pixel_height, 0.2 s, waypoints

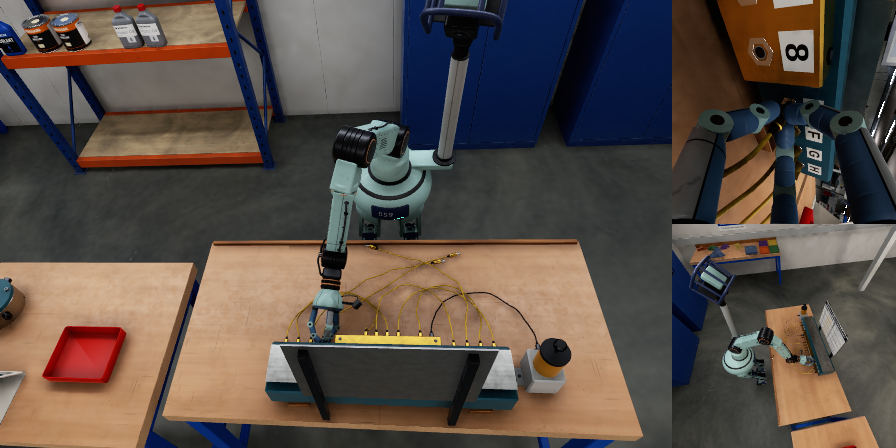R -158 1247 565, -17 43 -89, -63 -74 -24, 7, tips 0 -13 146, 7 4 144, -11 7 146. Base. Camera 1310, -8 78 62, 100 10 0

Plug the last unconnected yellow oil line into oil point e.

R323335058480495501506t500498500i503502500m498501500 B500500500
